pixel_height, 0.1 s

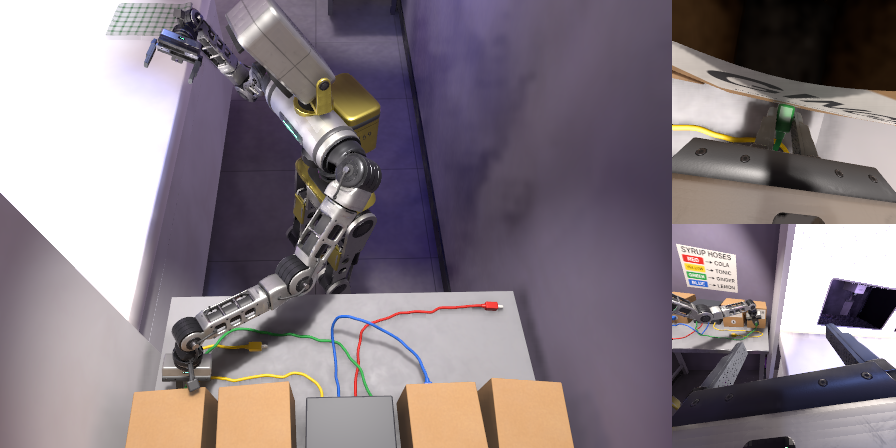R -459 855 1064, -13 7 -99, -92 -37 10, 110. L -368 1215 280, -18 89 -43, -97 -23 -7, 21. Base. Camera 1272, 1 84 55, 100 -1 0

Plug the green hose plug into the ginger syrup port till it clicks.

R169069417 L186392058500500500479
